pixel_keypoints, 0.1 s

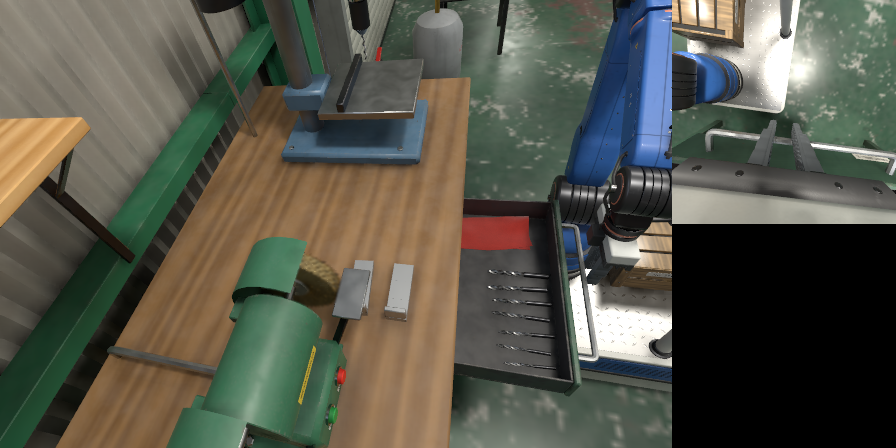R 582 110 874, 17 60 78, -24 79 -56, 29. Camera 895, -20 -61 -77

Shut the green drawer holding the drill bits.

R752525515727553519730583515
